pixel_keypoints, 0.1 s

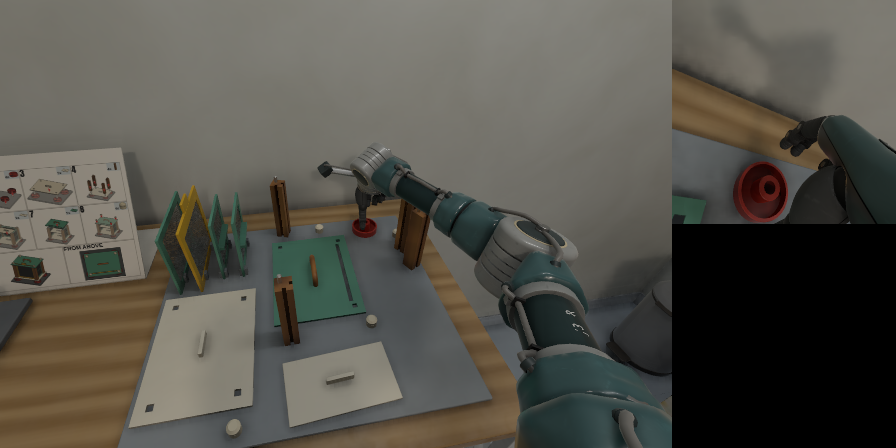R 74 -29 843, 0 78 62, 14 -61 78, 83, tips 15 -2 124, 23 96 126, 7 96 125, -10 40 66, -21 40 59. Base. Head -25 38. Camera 572, 0 -78 -62

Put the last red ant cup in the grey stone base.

R529424505526500509528469501t500500500i500500500m500501501r500500500l500500500 B500500500
